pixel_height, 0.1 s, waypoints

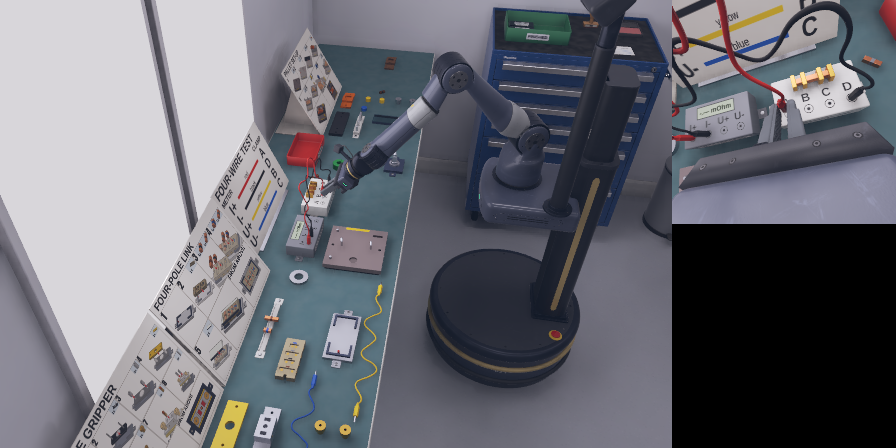R -37 1239 1609, -69 71 14, 19 0 98, 11. Base. Camera 1335, 0 65 76, 100 0 0

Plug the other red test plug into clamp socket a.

R324192085500500499489
